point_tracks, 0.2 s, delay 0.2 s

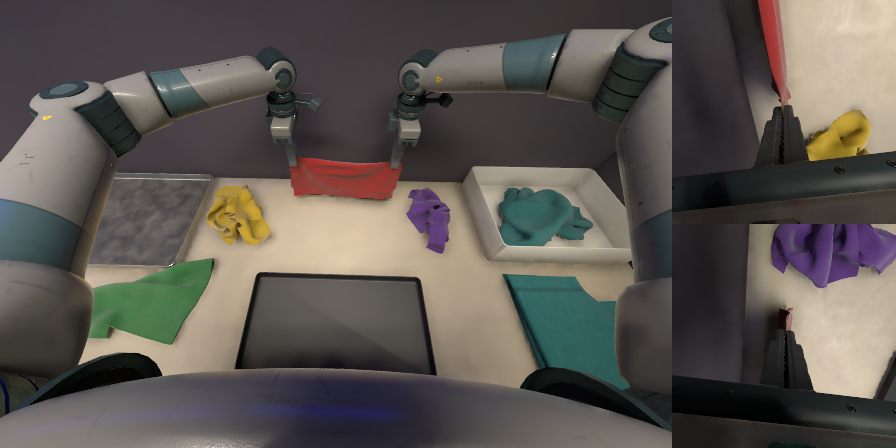R 178 -184 731, 0 53 85, -3 85 -53, 2. L -130 -193 738, 0 53 85, -4 85 -53, 2. Base. Camera 680, 0 -56 -83
0: (402.8, 128.3, 0.629)
1: (393.1, 159.8, 0.737)
2: (393.8, 165.0, 0.725)
10: (285.8, 126.1, 0.636)
11: (292.0, 162.7, 0.732)
12: (293.0, 157.6, 0.743)
base: (0.000, 0.000, 0.000)

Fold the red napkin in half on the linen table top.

0: (405.5, 158.7, 0.598)
1: (394.3, 181.5, 0.713)
2: (394.8, 187.9, 0.704)
10: (281.7, 156.2, 0.604)
11: (290.0, 185.5, 0.710)
12: (290.7, 179.5, 0.719)
